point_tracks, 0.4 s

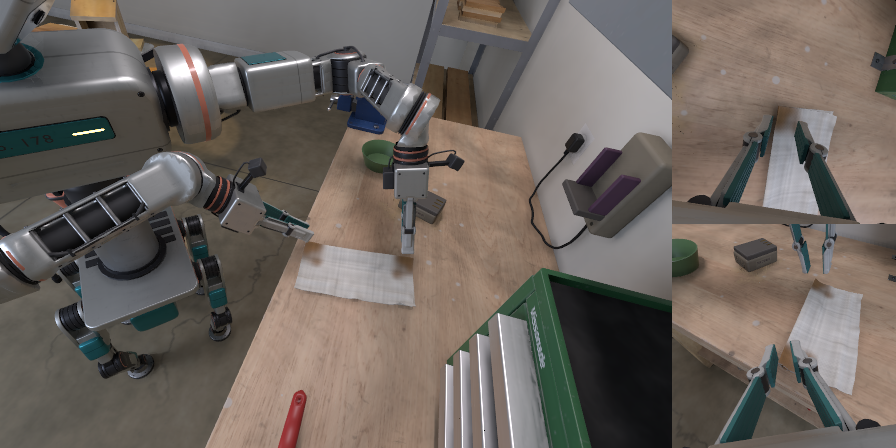R -72 13 683, 71 34 62, 38 55 -74, 20. L 154 34 689, 8 87 49, -14 50 -85, 33. Camera 1459, 11 -67 -73
0: (252.1, 208.7, 0.609)
1: (298.3, 224.0, 0.698)
2: (304.0, 234.6, 0.669)
10: (408.3, 187.6, 0.630)
11: (407.1, 246.0, 0.667)
12: (405.9, 232.5, 0.712)

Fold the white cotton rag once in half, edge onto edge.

0: (242.1, 189.4, 0.569)
1: (290.9, 205.8, 0.665)
2: (299.6, 221.7, 0.621)
10: (415.2, 162.9, 0.591)
11: (413.5, 227.2, 0.625)
12: (411.5, 212.4, 0.677)
